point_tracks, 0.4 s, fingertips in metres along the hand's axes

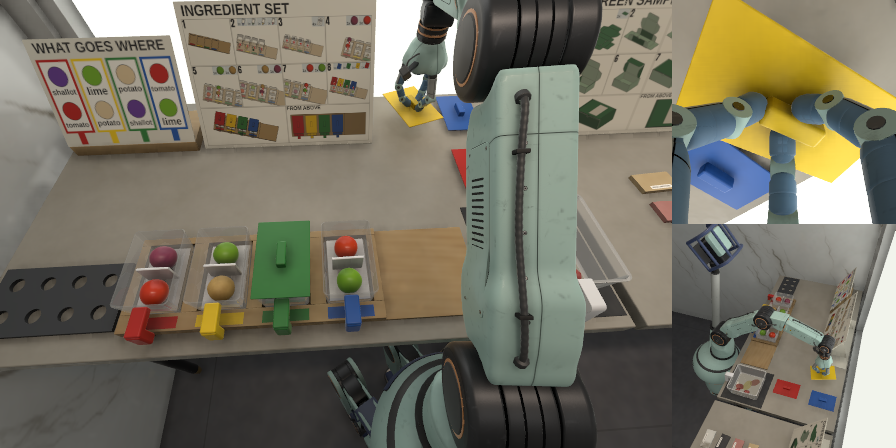R 194 -303 740, 0 54 84, -38 -78 50, 16, tips 0 -20 145, 13 7 146, -12 6 146. Base. Head -29 57. Camera 528, 0 -54 -84
0: (426.0, 51.0, 0.638)
1: (417.4, 104.9, 0.731)
2: (409.9, 96.5, 0.749)
3 thumb: (0.000, -0.020, 0.145)
4 index: (0.013, 0.007, 0.146)
5 middle: (-0.012, 0.006, 0.146)
base: (0.000, 0.000, 0.000)
head: (-0.501, 1.001)

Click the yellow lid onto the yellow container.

0: (432.9, 23.0, 0.593)
1: (423.4, 84.9, 0.684)
2: (414.2, 75.3, 0.704)
3 thumb: (0.000, 0.006, 0.130)
4 index: (-0.022, -0.012, 0.116)
5 middle: (0.021, -0.013, 0.116)
